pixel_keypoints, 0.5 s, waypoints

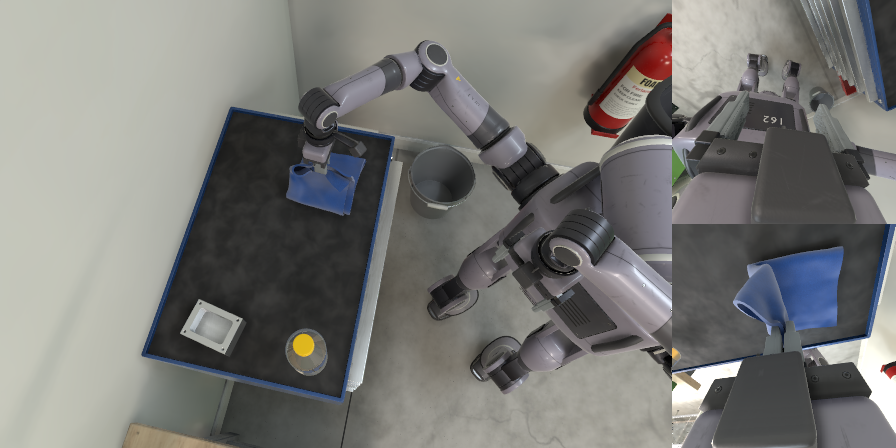R -32 -134 1065, 0 40 91, 30 -87 39, 7. L 320 96 798, 0 37 93, -54 -78 31, 94. Camera 1070, 0 -37 -93

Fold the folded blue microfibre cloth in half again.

R495346588493400575496392574 L713550500
